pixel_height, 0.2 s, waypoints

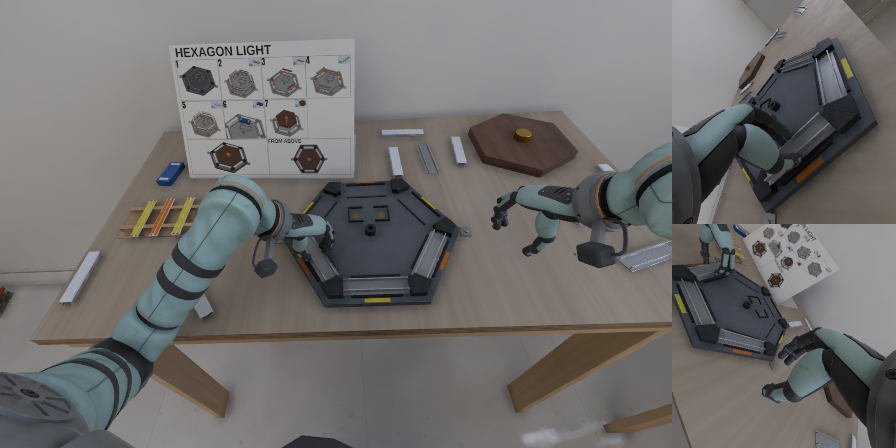R 243 369 293, -3 100 5, -42 -6 90, 41, tips 12 12 105, 18 66 106, 4 66 105. L -63 467 348, 1 100 6, -85 4 -52, 20, tips 13 -23 104, 18 -55 105, 4 -56 105. Base. Head 23 41. Camera 503, -4 75 66, 100 5 0

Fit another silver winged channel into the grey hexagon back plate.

R513234134500500500501t500500500i500500500m500500500 L315251035497500498485t501495499i500503499m500502499
